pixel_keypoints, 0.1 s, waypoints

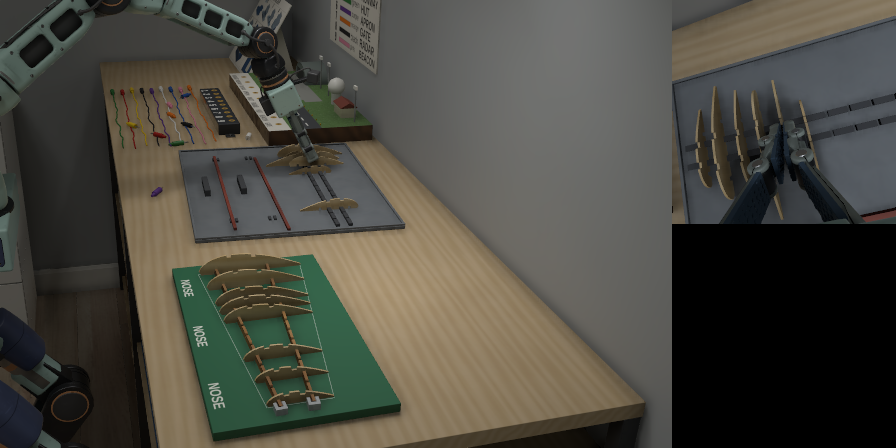R -59 -161 1882, 38 79 48, 24 42 -87, 2. Base. Camera 1537, 3 -91 -42

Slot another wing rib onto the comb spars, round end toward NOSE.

R452308492472375490474379493 B500500500
